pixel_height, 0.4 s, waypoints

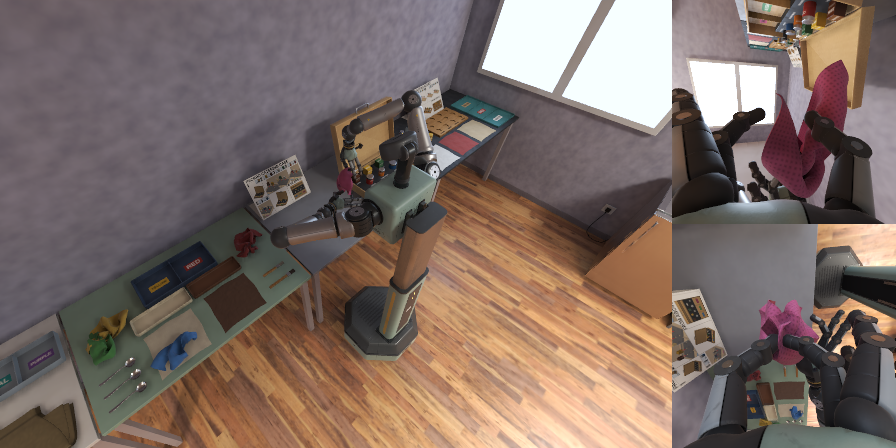R 59 1135 1381, 0 100 0, 67 0 -74, 0, tips 0 -12 143, 23 77 145, 0 5 143, -23 78 145. L 51 1277 1319, 55 17 82, -83 0 56, 45, tips 0 33 145, 23 -99 132, 0 -29 146, -23 -102 130. Base. Camera 1618, -1 76 65, 100 1 0

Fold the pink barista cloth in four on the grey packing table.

R347168483t500517492i500501500m500479488r500500500 L347192338500500500499t500499500i500496496m500498500r500499499
